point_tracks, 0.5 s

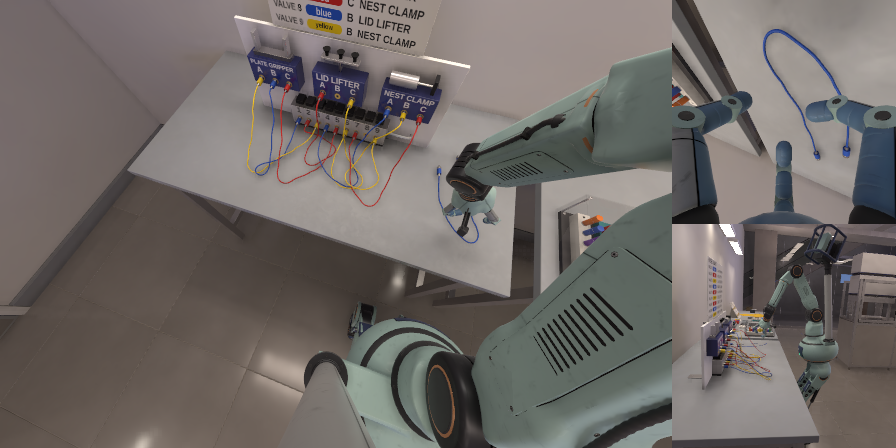R 382 -41 627, 50 24 83, -54 -67 51, 55, tips 0 -44 146, 28 16 134, -27 15 134. Base. Head 18 68. Camera 661, 0 -37 -93
0: (472.0, 193.5, 0.527)
1: (483.3, 217.2, 0.608)
2: (460.3, 200.1, 0.647)
3: (0.000, -0.044, 0.146)
4: (0.028, 0.016, 0.134)
5: (-0.027, 0.015, 0.134)
base: (0.000, 0.000, 0.000)
head: (0.319, 1.189)

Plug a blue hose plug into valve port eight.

0: (475.4, 185.4, 0.528)
1: (470.0, 206.2, 0.632)
2: (463.3, 190.8, 0.644)
3: (0.000, -0.025, 0.133)
4: (0.018, 0.010, 0.133)
5: (-0.018, 0.010, 0.132)
head: (0.316, 1.189)
